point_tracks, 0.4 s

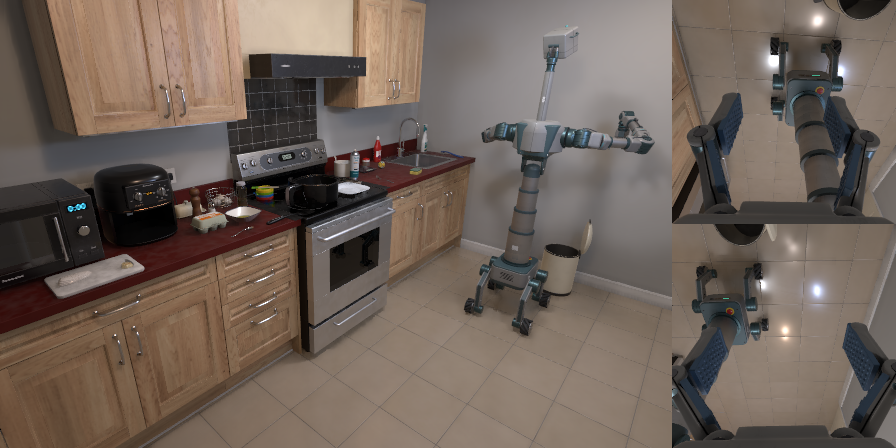R 1874 -490 2610, 0 93 36, 75 23 -61, 96. L 1453 -519 2951, 1 93 36, 75 23 -61, 70. Base. Camera 1649, 0 -93 -36
0: (621.7, 130.8, 2.567)
1: (606.7, 148.2, 2.645)
2: (627.6, 150.2, 2.574)
10: (531.1, 137.7, 2.909)
11: (534.8, 154.6, 2.924)
12: (522.1, 153.2, 2.979)
base: (0.000, 0.000, 0.000)

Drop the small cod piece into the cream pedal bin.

0: (621.5, 130.8, 2.567)
1: (606.5, 148.1, 2.646)
2: (627.4, 150.2, 2.575)
10: (531.1, 137.7, 2.908)
11: (534.7, 154.6, 2.923)
12: (522.0, 153.1, 2.979)
base: (-0.086, 0.045, 0.201)
